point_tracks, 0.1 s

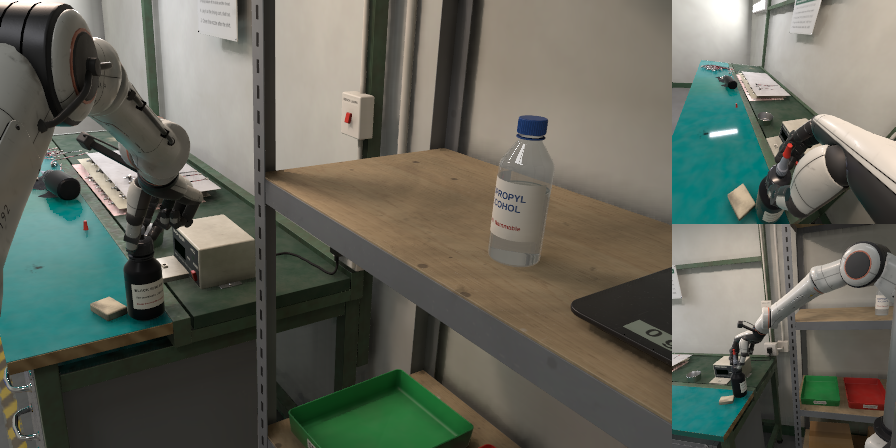R -368 22 1185, -40 80 46, 20 -41 89, 36, tips 22 37 177, 34 94 178, 9 95 178, -14 57 93, -30 55 84. Camera 625, 3 -93 -36
0: (156.9, 182.1, 1.130)
1: (132.6, 241.3, 1.159)
2: (146.9, 228.4, 1.210)
3: (0.022, 0.037, 0.177)
4: (0.034, 0.094, 0.178)
5: (0.009, 0.095, 0.178)
6: (-0.014, 0.057, 0.093)
7: (-0.030, 0.055, 0.084)

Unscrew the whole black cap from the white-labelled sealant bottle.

0: (156.7, 183.4, 1.130)
1: (134.5, 240.7, 1.167)
2: (144.7, 231.4, 1.203)
3: (0.023, 0.054, 0.172)
4: (0.033, 0.091, 0.176)
5: (0.009, 0.089, 0.175)
6: (-0.014, 0.057, 0.090)
7: (-0.029, 0.055, 0.081)
